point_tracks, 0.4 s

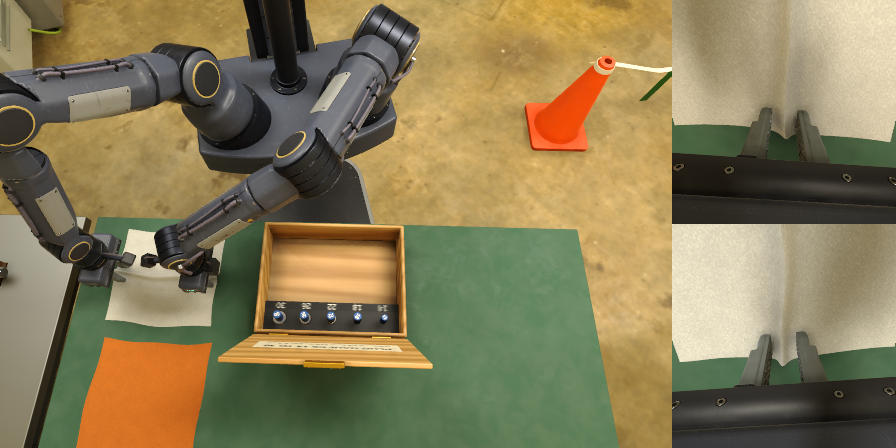R -516 115 1024, 1 37 93, -6 93 -37, 24. L -303 127 1018, 1 37 93, 6 -93 37, 24. Base. Camera 1002, -1 -37 -93
0: (93.7, 255.9, 0.913)
1: (122.6, 262.2, 1.032)
2: (118.1, 279.9, 1.016)
10: (192.2, 261.6, 0.906)
11: (209.9, 267.2, 1.026)
12: (206.8, 285.2, 1.009)
base: (0.000, 0.000, 0.000)

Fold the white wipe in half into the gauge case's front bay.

0: (94.3, 256.1, 0.915)
1: (122.4, 265.3, 1.031)
2: (119.4, 276.8, 1.021)
10: (192.7, 262.1, 0.909)
11: (209.8, 270.6, 1.025)
12: (207.8, 282.3, 1.015)
